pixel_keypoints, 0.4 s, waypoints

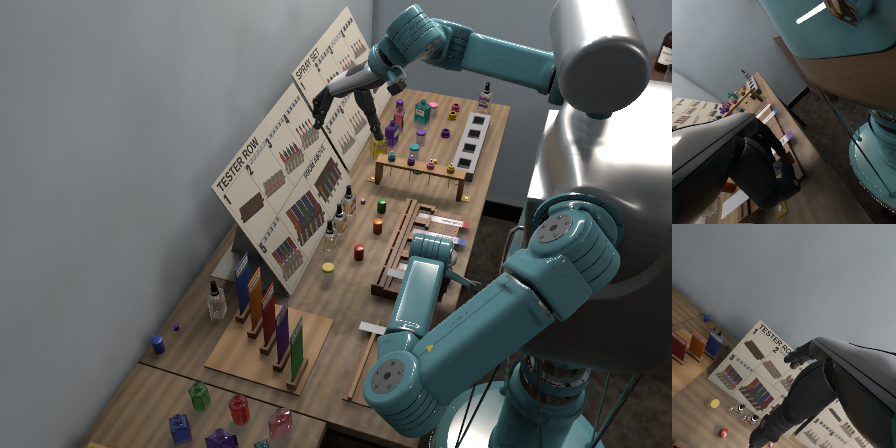R 22 -176 1162, 1 74 67, -93 -24 27, 96, tips 15 -12 123, 21 106 124, 4 106 125. L 212 134 1287, 1 74 67, -33 63 -70, 4, tips 18 -32 106, 18 -61 108, 6 -42 73. Base. Camera 1030, 0 -74 -67

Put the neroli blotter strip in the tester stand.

R512268500 L613540534605605534607596530t500500499i500500500m500500501
